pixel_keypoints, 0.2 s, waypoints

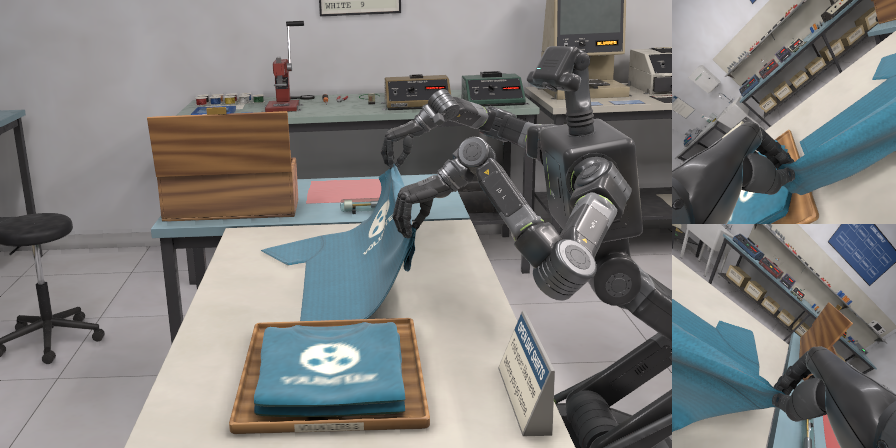R 165 -172 2442, -20 93 30, -98 -20 -5, 1, tips 16 36 125, 21 51 126, 5 52 126, -12 47 122, -27 49 109. L 158 13 1855, -20 93 30, 98 20 5, 0, tips 15 -38 125, 22 -51 126, 5 -50 126, -13 -47 122, -28 -49 109. Base. Camera 783, -4 -95 -30

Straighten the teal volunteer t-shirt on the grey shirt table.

R566336497557396497553395497t504537481i497479490m500489494r500500500l500500500 L584412496576491496564487495t505462480i496523489m500510494r500500500l500500500 B500500500
